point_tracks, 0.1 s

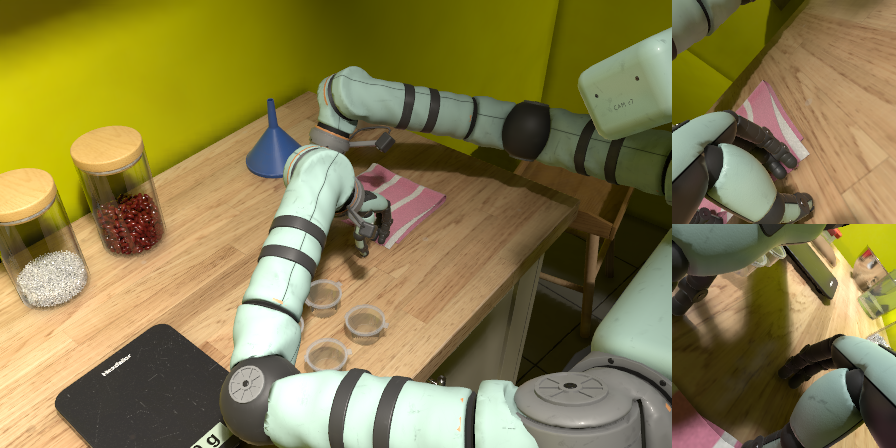R -33 -5 1031, 2 78 62, -66 48 -57, 60, tips 13 3 104, 18 75 105, 3 76 105. L 55 30 984, 4 77 64, -61 53 -59, 24, tips 13 -21 104, 18 -58 105, 3 -58 105. Camera 666, -4 -77 -64
0: (310.4, 155.9, 0.957)
1: (330.9, 207.9, 1.055)
2: (296.4, 231.9, 1.008)
3: (0.013, 0.003, 0.104)
4: (0.018, 0.075, 0.105)
5: (0.003, 0.076, 0.105)
10: (370.2, 178.2, 0.908)
11: (362.5, 250.5, 0.971)
12: (379.1, 234.7, 0.997)
13: (0.013, -0.021, 0.104)
14: (0.018, -0.058, 0.105)
15: (0.003, -0.058, 0.105)

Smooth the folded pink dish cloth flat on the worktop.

0: (310.5, 157.4, 0.958)
1: (330.9, 209.3, 1.056)
2: (296.7, 233.2, 1.010)
10: (370.5, 178.8, 0.909)
11: (362.7, 250.9, 0.972)
12: (379.3, 235.1, 0.998)
